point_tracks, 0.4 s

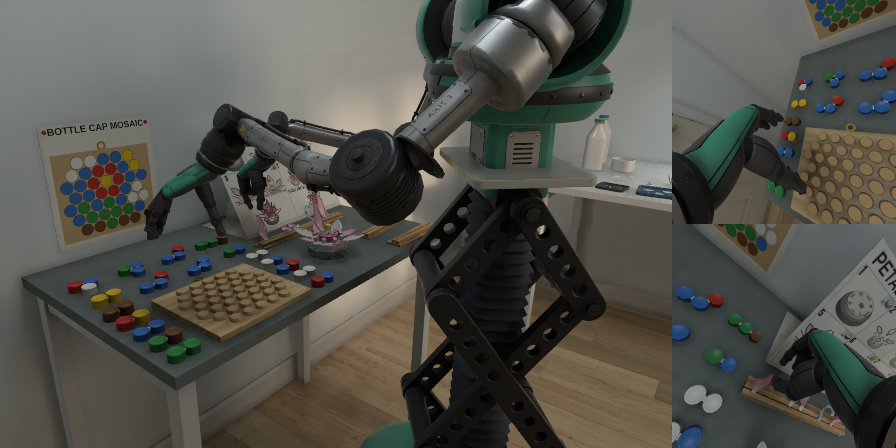R -210 -50 1283, 10 96 26, -76 -10 64, 10, tips 15 29 124, 15 64 126, 6 43 74, -10 41 66, -22 39 59. L -272 11 921, 0 95 32, 100 0 0, 96, tips 15 12 123, 21 -106 124, 4 -106 125, -13 -107 122, -28 -104 102. Base. Camera 476, 1 -95 -32
0: (247.0, 157.2, 1.252)
1: (257.4, 204.1, 1.274)
2: (249.7, 203.2, 1.293)
3: (0.015, 0.029, 0.124)
4: (0.015, 0.064, 0.126)
5: (0.006, 0.043, 0.074)
6: (-0.010, 0.041, 0.066)
7: (-0.022, 0.039, 0.059)
10: (181.5, 165.2, 0.882)
11: (219.2, 229.2, 0.921)
12: (156.4, 229.1, 0.921)
13: (0.015, 0.012, 0.123)
14: (0.021, -0.106, 0.124)
15: (0.004, -0.106, 0.125)
16: (-0.013, -0.107, 0.122)
17: (-0.028, -0.104, 0.102)
base: (0.000, 0.000, 0.000)

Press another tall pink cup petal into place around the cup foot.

0: (247.8, 158.9, 1.253)
1: (258.0, 205.8, 1.274)
2: (250.3, 204.8, 1.294)
4: (0.015, 0.065, 0.126)
6: (-0.010, 0.040, 0.066)
7: (-0.021, 0.039, 0.058)
10: (181.7, 165.1, 0.882)
11: (219.3, 229.2, 0.921)
12: (156.4, 229.0, 0.921)
